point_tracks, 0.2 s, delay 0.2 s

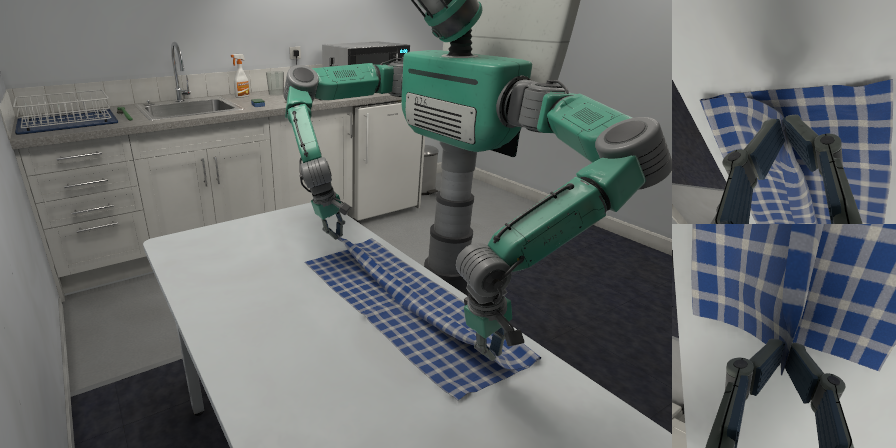R 2 30 1428, 26 80 54, -83 48 -30, 4. L 313 255 941, 25 81 53, -83 46 -31, 3. Base. Camera 715, -1 -90 -43
0: (324.8, 200.4, 1.363)
1: (338.9, 231.2, 1.431)
2: (332.5, 234.9, 1.424)
10: (486.6, 307.8, 0.877)
11: (487.3, 353.7, 0.937)
12: (495.7, 347.3, 0.944)
base: (0.000, 0.000, 0.000)

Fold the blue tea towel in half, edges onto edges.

0: (303.3, 219.2, 1.355)
1: (321.6, 246.7, 1.426)
2: (316.4, 250.5, 1.421)
10: (458.7, 335.6, 0.870)
11: (464.7, 377.6, 0.933)
12: (472.3, 371.2, 0.939)
